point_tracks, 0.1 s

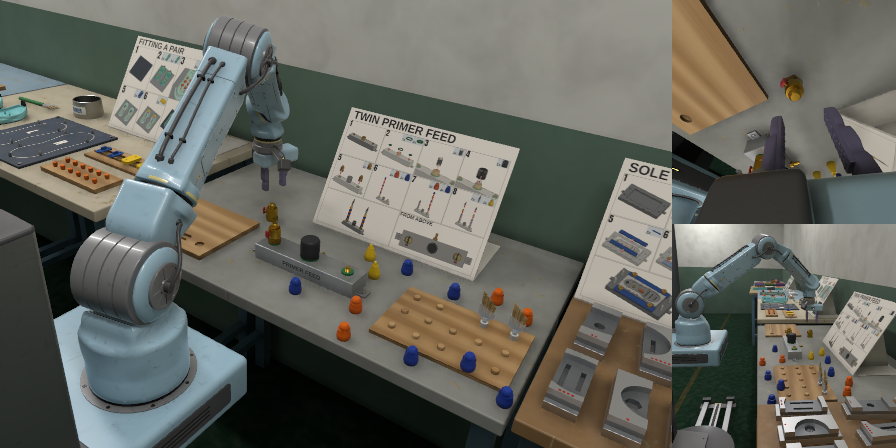R -165 -94 1342, -6 88 47, 74 -27 62, 40. Base. Camera 662, 7 -88 -47
0: (266.7, 136.0, 1.286)
1: (255.9, 186.7, 1.324)
2: (276.4, 181.0, 1.361)
base: (0.000, 0.000, 0.000)

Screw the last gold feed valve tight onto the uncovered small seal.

0: (267.5, 138.9, 1.288)
1: (258.0, 190.1, 1.322)
2: (275.9, 182.9, 1.365)
